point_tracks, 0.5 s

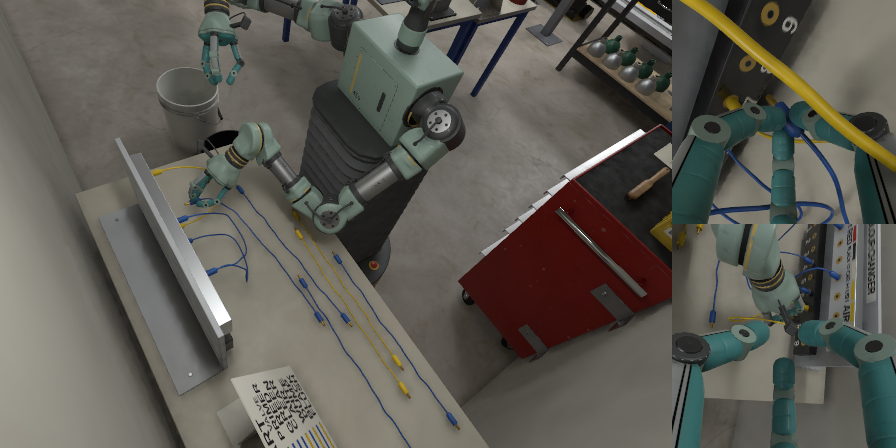R -288 -365 981, 2 99 12, -85 8 -52, 26, tips 0 -21 146, 18 11 146, -18 11 146. L -380 -71 1066, -73 63 25, -25 -60 76, 8, tips 0 13 146, 6 -4 144, -13 -8 146. Base. Camera 1018, 20 -53 -83
0: (217.0, 27.0, 0.967)
1: (229.0, 78.3, 0.993)
2: (210.5, 76.3, 0.970)
3: (0.000, -0.021, 0.146)
4: (0.018, 0.011, 0.146)
5: (-0.018, 0.011, 0.146)
10: (224.7, 167.6, 1.036)
11: (195.6, 194.1, 1.077)
12: (195.4, 199.8, 1.056)
13: (0.000, 0.013, 0.146)
14: (0.006, -0.004, 0.144)
15: (-0.013, -0.008, 0.146)
base: (0.000, 0.000, 0.000)

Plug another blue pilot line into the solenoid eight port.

0: (217.0, 27.1, 0.967)
1: (229.0, 78.5, 0.993)
2: (210.4, 76.5, 0.969)
4: (0.019, 0.011, 0.146)
5: (-0.018, 0.010, 0.146)
10: (212.4, 174.3, 1.035)
11: (183.0, 201.9, 1.069)
12: (183.0, 206.0, 1.054)
13: (0.000, 0.009, 0.144)
14: (0.005, -0.003, 0.143)
15: (-0.008, -0.004, 0.144)
